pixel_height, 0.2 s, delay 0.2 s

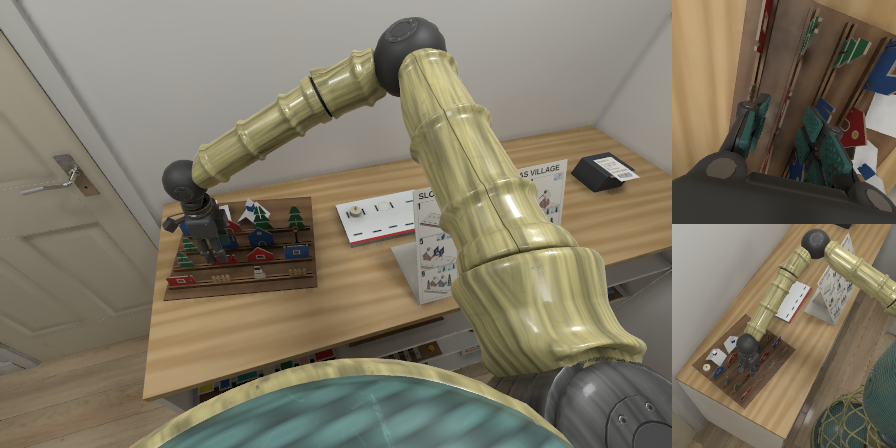R -308 653 490, 0 100 0, -11 0 99, 45. Base. Head -24 49. Camera 741, 0 75 66, 100 0 0

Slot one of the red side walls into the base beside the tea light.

R218249084500500500500 B500500500
